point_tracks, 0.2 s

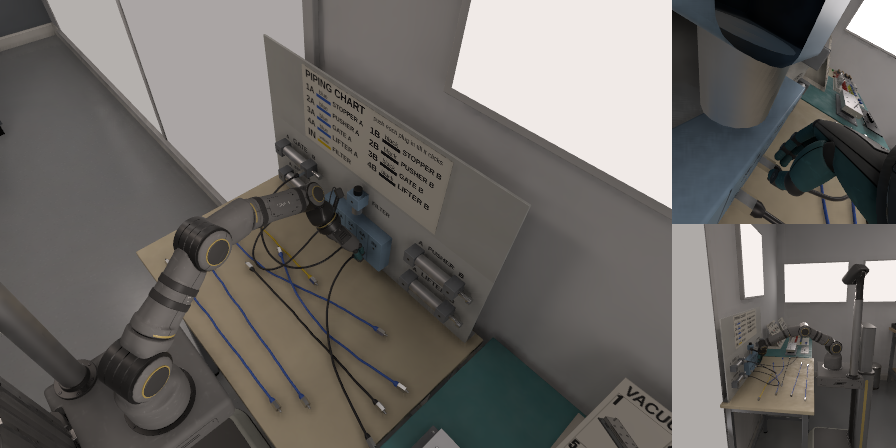R 51 75 1225, 21 45 87, 65 60 -47, 13, tips 12 27 103, 17 52 105, 5 52 105. Base. Camera 1058, 1 -66 -75
0: (345.5, 231.6, 1.121)
1: (349.8, 247.2, 1.233)
2: (358.1, 254.9, 1.218)
3: (0.012, 0.027, 0.103)
4: (0.017, 0.052, 0.105)
5: (0.005, 0.052, 0.105)
base: (0.000, 0.000, 0.000)

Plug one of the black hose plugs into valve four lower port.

0: (344.7, 231.1, 1.118)
1: (348.3, 246.0, 1.231)
2: (358.2, 255.4, 1.213)
3: (0.012, 0.023, 0.104)
4: (0.017, 0.056, 0.105)
5: (0.005, 0.055, 0.105)
